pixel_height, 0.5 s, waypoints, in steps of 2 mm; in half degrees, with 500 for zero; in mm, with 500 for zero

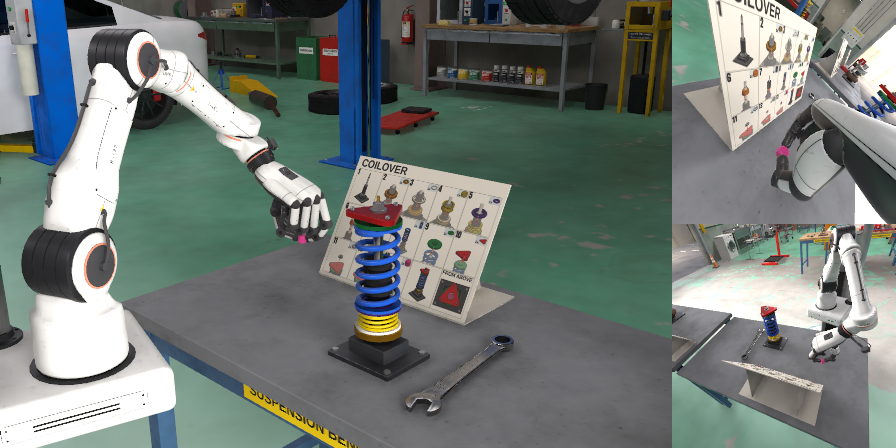R -86 565 1617, 3 100 -1, 90 -3 -44, 5, tips 24 47 154, 26 83 156, 9 63 90, -14 60 80, -31 59 72. Camera 1391, -1 31 95, 100 2 0

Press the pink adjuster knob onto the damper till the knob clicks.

R318215460499471500495t502515494i502487493m500501499r500501499l501500500
